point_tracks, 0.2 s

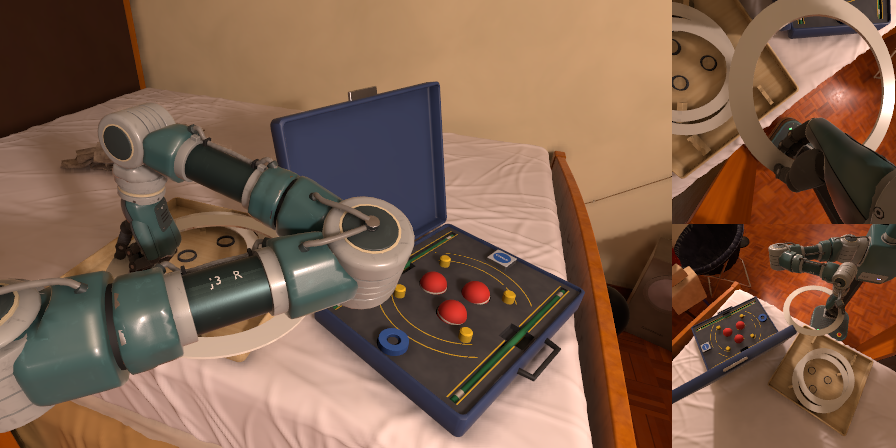R -323 52 681, -75 53 40, 66 66 35, 6, tips 15 37 124, 23 59 125, 6 57 125, -10 42 56, -22 41 51. Base. Camera 648, 4 -85 -53
0: (173.3, 215.0, 0.633)
1: (120.0, 251.1, 0.676)
2: (134.0, 261.8, 0.685)
3: (0.015, 0.037, 0.124)
4: (0.023, 0.059, 0.125)
5: (0.006, 0.057, 0.125)
6: (-0.010, 0.042, 0.056)
7: (-0.022, 0.041, 0.051)
base: (0.000, 0.000, 0.000)

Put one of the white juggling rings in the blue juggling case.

0: (202.9, 212.9, 0.607)
1: (150.6, 251.8, 0.657)
2: (161.3, 260.3, 0.663)
3: (0.016, 0.047, 0.120)
4: (0.022, 0.052, 0.122)
5: (0.006, 0.051, 0.122)
6: (-0.010, 0.042, 0.057)
7: (-0.021, 0.041, 0.052)
